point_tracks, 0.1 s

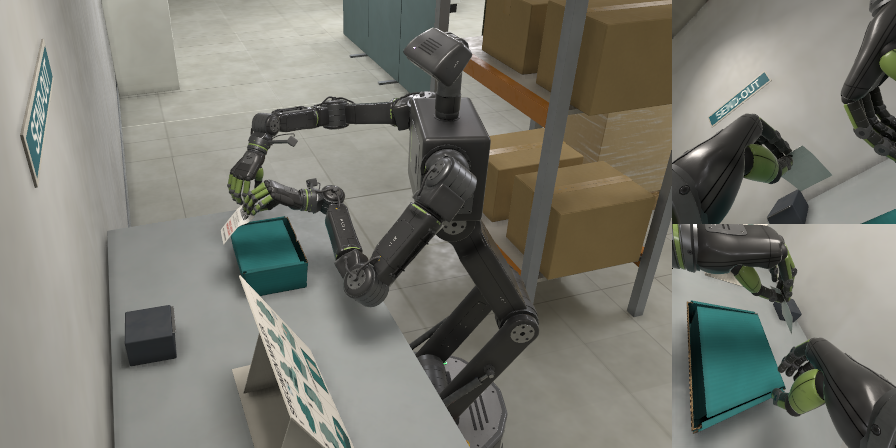R -244 -69 1924, -4 90 43, -46 36 -81, 27, tips 15 28 124, 21 68 125, 4 70 125, -13 68 122, -27 69 109. L -231 -43 1771, -86 51 8, 46 68 57, 0, tips 15 -41 123, 20 -52 125, 4 -52 125, -12 -49 121, -27 -49 109. Base. Camera 1119, -1 -85 -53
0: (249.3, 159.6, 1.873)
1: (254.5, 196.3, 1.943)
2: (245.3, 201.7, 1.906)
3: (0.015, 0.028, 0.124)
4: (0.021, 0.068, 0.125)
5: (0.004, 0.070, 0.125)
6: (-0.013, 0.068, 0.122)
7: (-0.027, 0.069, 0.109)
10: (286.2, 183.2, 1.761)
11: (249.6, 209.3, 1.776)
12: (245.6, 204.0, 1.765)
13: (0.015, -0.041, 0.123)
14: (0.020, -0.052, 0.125)
15: (0.004, -0.052, 0.125)
16: (-0.012, -0.049, 0.121)
17: (-0.027, -0.049, 0.109)
base: (0.000, 0.000, 0.000)

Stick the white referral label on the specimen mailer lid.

0: (243.3, 158.0, 1.874)
1: (247.9, 195.3, 1.940)
2: (243.2, 199.4, 1.913)
3: (0.015, 0.035, 0.124)
4: (0.021, 0.061, 0.125)
5: (0.004, 0.059, 0.125)
6: (-0.013, 0.060, 0.121)
7: (-0.027, 0.064, 0.109)
10: (295.9, 178.8, 1.801)
11: (260.0, 204.2, 1.817)
12: (256.1, 199.1, 1.805)
13: (0.016, -0.053, 0.119)
14: (0.020, -0.043, 0.122)
15: (0.004, -0.048, 0.123)
17: (-0.027, -0.050, 0.109)
